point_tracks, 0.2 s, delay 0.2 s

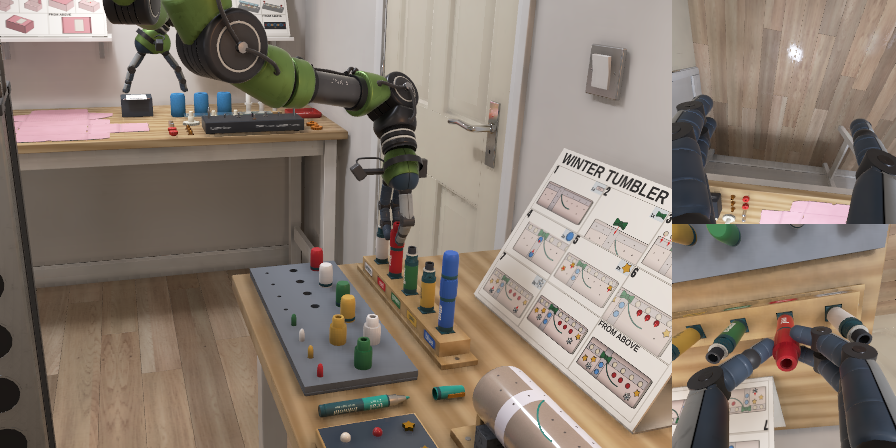R 107 17 1226, -2 94 33, -23 -32 92, 15, tips 0 -16 144, 12 14 145, -12 17 146. L -478 -364 1859, -2 94 33, -93 10 -35, 126, tips 0 75 145, 12 -74 147, -12 -74 147. Base. Camera 519, 2 -94 -33
0: (399.5, 166.2, 1.187)
1: (399.4, 236.3, 1.210)
2: (393.1, 229.6, 1.242)
3: (0.000, -0.016, 0.144)
4: (0.012, 0.014, 0.145)
5: (-0.012, 0.017, 0.146)
10: (151.7, 38.9, 1.820)
11: (126.0, 86.5, 1.834)
12: (182.4, 84.8, 1.884)
13: (0.000, 0.075, 0.145)
14: (0.012, -0.074, 0.147)
15: (-0.012, -0.074, 0.147)
base: (0.000, 0.000, 0.000)

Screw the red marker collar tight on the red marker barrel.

0: (399.9, 166.5, 1.188)
1: (397.4, 235.2, 1.217)
2: (395.7, 231.2, 1.236)
3: (0.000, -0.002, 0.138)
4: (0.012, 0.006, 0.142)
5: (-0.012, 0.003, 0.141)
10: (151.7, 39.0, 1.820)
11: (126.0, 86.5, 1.834)
12: (182.4, 84.8, 1.884)
